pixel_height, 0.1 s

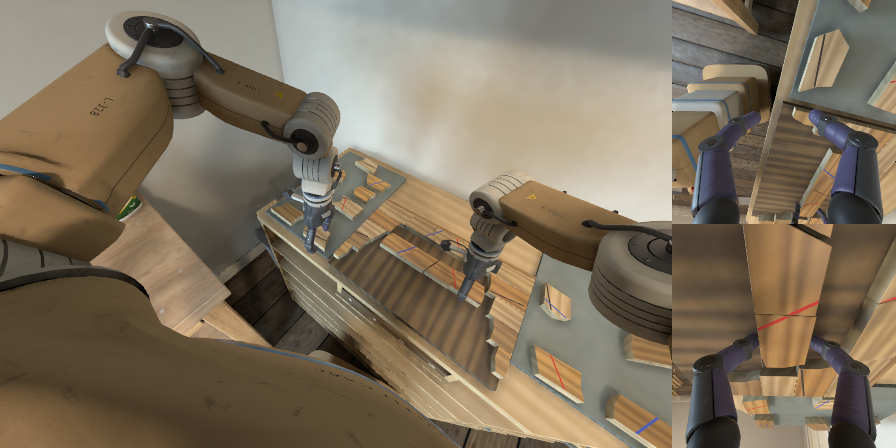R 347 567 244, 16 98 -13, 65 0 76, 54, tips 0 -35 146, 0 36 146. L -42 476 338, -3 100 2, 39 -1 92, 56, tips 0 37 145, 0 -35 146. Base. Camera 604, 0 78 63, 100 0 0

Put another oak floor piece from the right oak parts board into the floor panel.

R468284050500497500511t500492500i500507500 L318237126505515507495t500500501i500498501 B500500500
